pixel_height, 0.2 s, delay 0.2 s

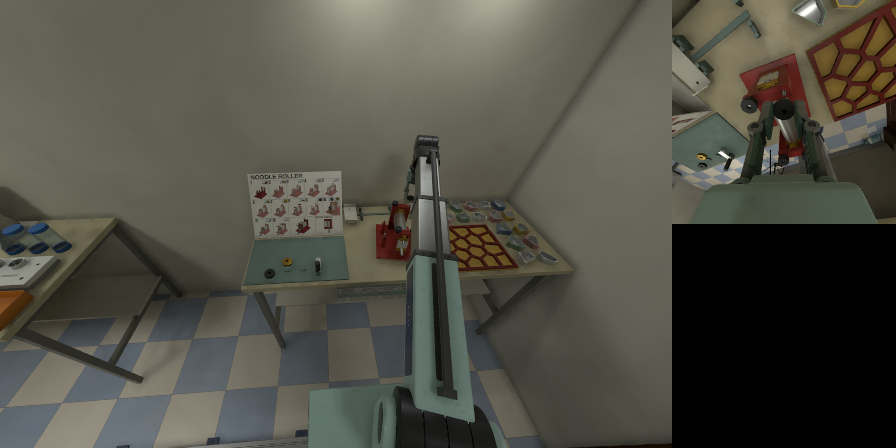R 319 581 771, 0 100 0, 92 0 -40, 26. Base. Camera 791, 0 69 72, 100 0 0

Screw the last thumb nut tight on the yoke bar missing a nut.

R409198196500500500488
